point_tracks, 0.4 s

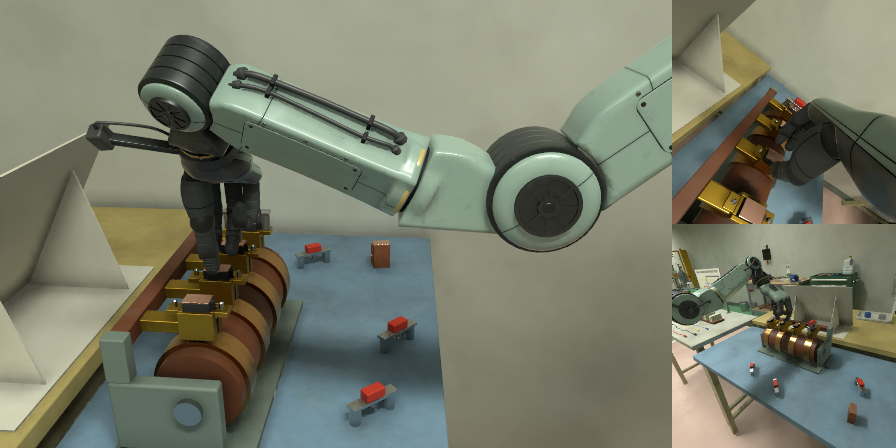R -151 33 766, -2 92 39, 10 -38 92, 30, tips 19 31 149, 31 81 150, 8 80 150, -13 49 80. Base. Camera 1332, -1 -92 -38
0: (210.6, 158.2, 0.719)
1: (210.9, 257.7, 0.742)
2: (221.9, 241.0, 0.789)
3: (0.019, 0.031, 0.149)
4: (0.031, 0.081, 0.150)
5: (0.008, 0.080, 0.150)
6: (-0.013, 0.049, 0.080)
base: (0.000, 0.000, 0.000)

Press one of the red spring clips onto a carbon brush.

0: (240.4, 144.9, 0.727)
1: (242.2, 243.9, 0.750)
2: (249.4, 228.0, 0.797)
3: (0.020, 0.031, 0.149)
4: (0.031, 0.080, 0.150)
5: (0.008, 0.081, 0.150)
